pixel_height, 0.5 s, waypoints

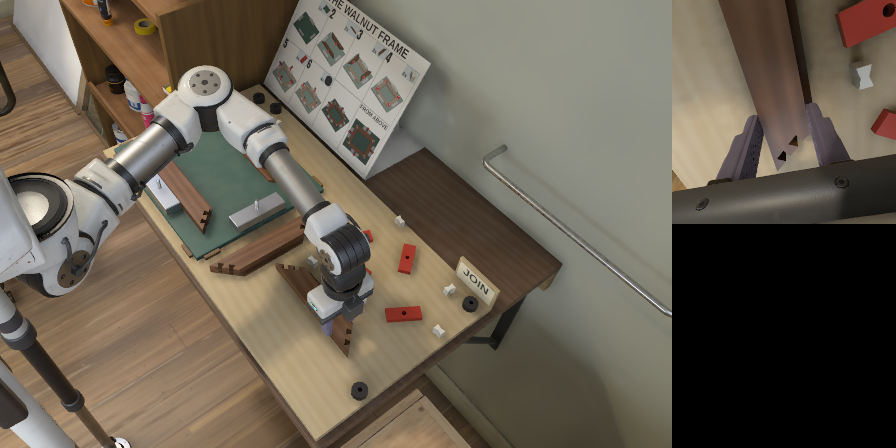R 49 982 553, 0 100 0, 80 0 60, 42. Base. Camera 1028, 4 78 62, 100 -5 0

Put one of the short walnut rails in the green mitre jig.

R338304097500498500490 B500500500
